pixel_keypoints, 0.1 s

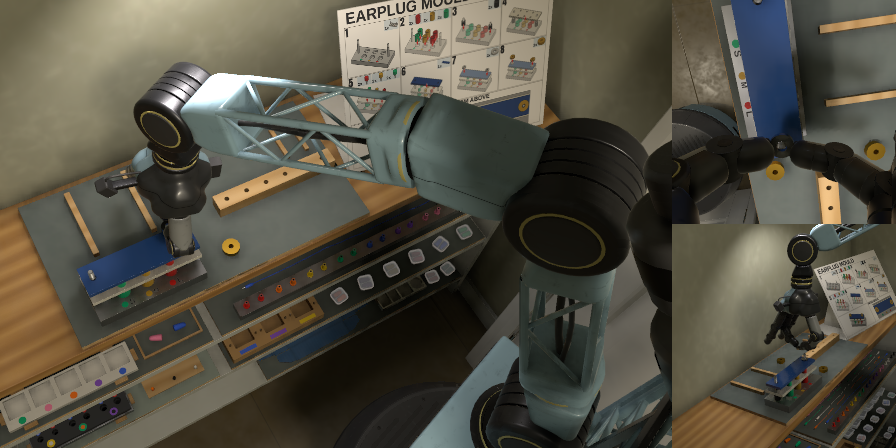R -252 0 1094, -24 50 83, -34 -85 41, 12, tips 0 -20 158, 30 105 172, 0 15 160, -30 107 171. Camera 1108, 12 -49 -86

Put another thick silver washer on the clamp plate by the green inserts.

R322442493323516495317500490t500504498i500507495m500495497r500505497
